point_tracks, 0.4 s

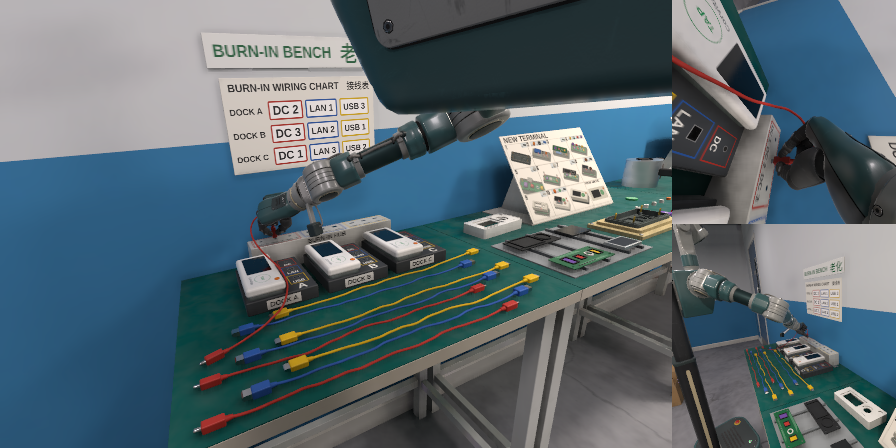R -156 21 796, -14 50 86, -99 1 -16, 0, tips 12 39 123, 16 59 125, 7 45 64, -10 43 57, -22 41 52. Base. Camera 345, -7 -95 -31
0: (272.1, 205.7, 0.693)
1: (277.8, 231.3, 0.798)
2: (269.9, 231.3, 0.795)
3: (0.012, 0.039, 0.123)
4: (0.016, 0.059, 0.125)
5: (0.007, 0.045, 0.064)
6: (-0.010, 0.043, 0.057)
7: (-0.022, 0.041, 0.052)
base: (0.000, 0.000, 0.000)

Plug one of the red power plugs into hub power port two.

0: (275.4, 210.8, 0.699)
1: (280.2, 235.7, 0.803)
2: (272.3, 235.7, 0.800)
3: (0.019, 0.067, 0.109)
4: (0.022, 0.029, 0.110)
5: (0.007, 0.045, 0.063)
6: (-0.011, 0.043, 0.056)
7: (-0.021, 0.041, 0.052)
base: (0.000, 0.000, -0.001)
